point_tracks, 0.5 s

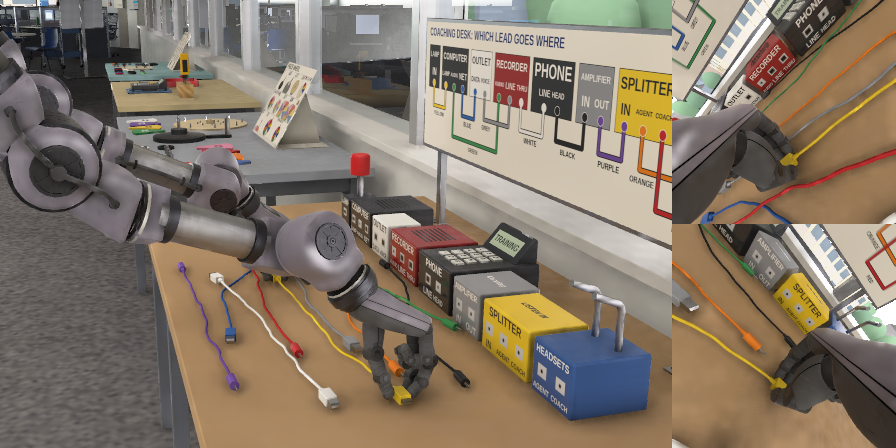R 81 206 1067, 7 99 10, 93 -10 36, 13, tips 15 32 125, 22 61 126, 5 60 127, -11 40 66, -27 38 60. L -108 88 1512, -6 91 41, -93 10 -36, 14, tips 15 -32 124, 22 -61 125, 5 -60 126, -11 -40 66, -27 -38 60. Base. Camera 1291, 0 -97 -26
0: (392.4, 291.8, 1.055)
1: (386.6, 386.5, 1.061)
2: (409.9, 382.0, 1.073)
3: (0.015, 0.032, 0.125)
4: (0.022, 0.061, 0.126)
5: (0.005, 0.060, 0.127)
6: (-0.011, 0.040, 0.066)
7: (-0.027, 0.038, 0.060)
10: (277.2, 210.9, 1.463)
11: (266.0, 272.9, 1.506)
12: (284.0, 270.5, 1.518)
13: (0.015, -0.032, 0.124)
14: (0.022, -0.061, 0.125)
15: (0.005, -0.060, 0.126)
16: (-0.011, -0.040, 0.066)
17: (-0.027, -0.038, 0.060)
base: (0.000, 0.000, 0.000)

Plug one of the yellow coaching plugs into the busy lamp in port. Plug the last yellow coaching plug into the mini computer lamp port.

0: (391.3, 293.4, 1.054)
1: (389.7, 387.3, 1.063)
2: (403.8, 384.6, 1.070)
3: (0.019, 0.067, 0.109)
4: (0.021, 0.042, 0.118)
5: (0.005, 0.044, 0.118)
6: (-0.011, 0.040, 0.062)
7: (-0.027, 0.038, 0.056)
10: (276.6, 211.8, 1.462)
11: (268.9, 273.2, 1.508)
12: (279.4, 271.9, 1.515)
13: (0.019, -0.061, 0.112)
14: (0.021, -0.046, 0.120)
15: (0.005, -0.046, 0.118)
16: (-0.011, -0.040, 0.063)
17: (-0.027, -0.038, 0.056)
